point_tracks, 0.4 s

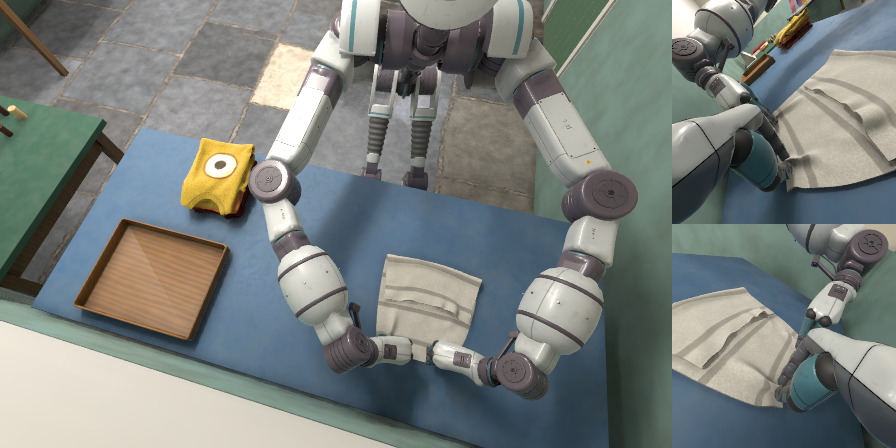R 155 347 970, 5 30 95, 98 14 -10, 0, tips 23 47 152, 26 69 154, 9 56 78. L 284 380 954, -8 46 88, 95 31 -8, 0, tips 22 -46 151, 25 -69 153, 9 -55 79. Base. Camera 1053, -2 -40 -92
0: (393.9, 346.4, 0.856)
1: (385.7, 343.9, 0.971)
2: (392.7, 345.2, 0.969)
3: (0.023, 0.047, 0.152)
4: (0.026, 0.069, 0.154)
5: (0.009, 0.056, 0.078)
10: (452.8, 353.1, 0.848)
11: (439.7, 359.7, 0.953)
12: (432.8, 357.2, 0.955)
13: (0.022, -0.046, 0.151)
14: (0.025, -0.069, 0.153)
15: (0.009, -0.055, 0.079)
base: (0.000, 0.000, 0.000)

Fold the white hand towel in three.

0: (393.6, 346.7, 0.858)
1: (385.6, 344.1, 0.973)
2: (392.6, 345.3, 0.971)
3: (0.024, 0.068, 0.144)
4: (0.029, 0.047, 0.145)
10: (451.0, 353.2, 0.854)
11: (438.0, 359.4, 0.959)
12: (431.1, 357.0, 0.961)
13: (0.024, -0.066, 0.144)
14: (0.028, -0.050, 0.146)
